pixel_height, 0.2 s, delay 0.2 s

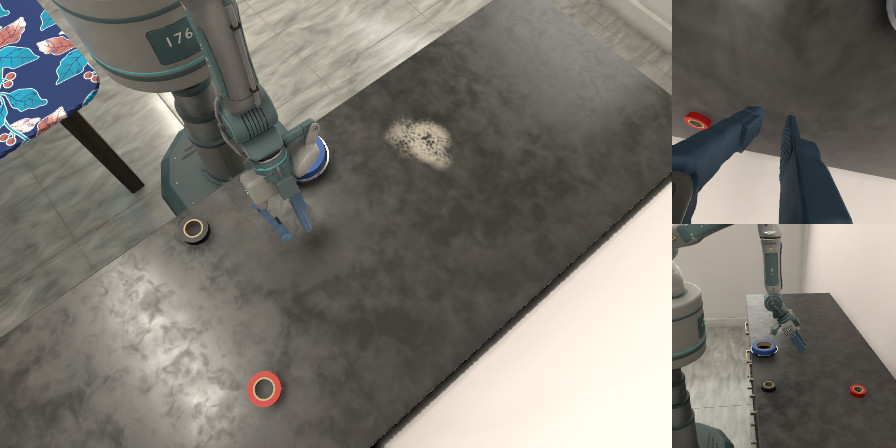R -71 810 307, 29 85 -43, 84 -1 55, 26. Camera 904, -1 93 36, 100 1 0

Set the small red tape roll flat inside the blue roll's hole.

R293276096500511501500
